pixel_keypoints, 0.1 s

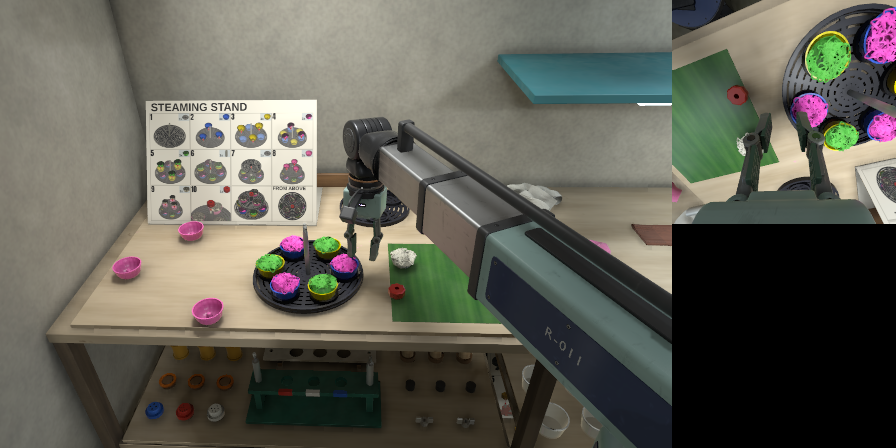R 53 51 952, -1 89 46, -95 -16 28, 32. Base. Camera 1456, -3 -84 -55

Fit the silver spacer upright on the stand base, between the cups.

R555435544566519539541520526 B500500500
